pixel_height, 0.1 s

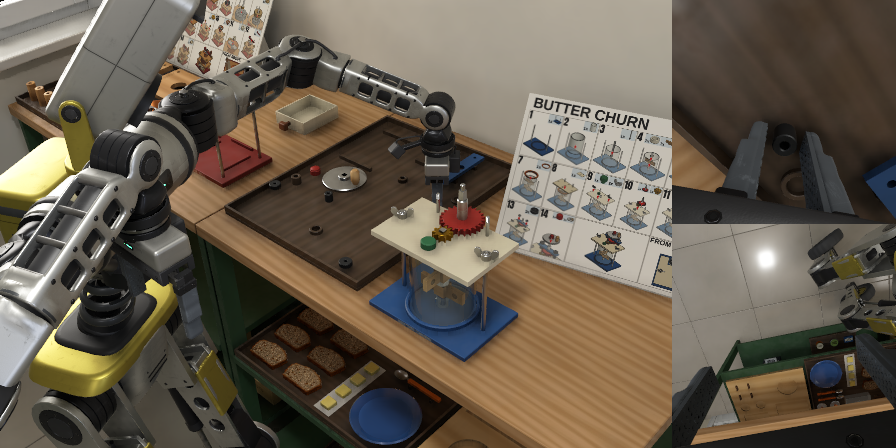R -259 638 747, 0 100 0, -71 0 70, 110. L 144 943 1391, 0 100 0, 12 0 99, 28. Base. Camera 970, -4 58 81, 100 7 0

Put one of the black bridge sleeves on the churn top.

R163304332 L437200024500500500500 B500500500
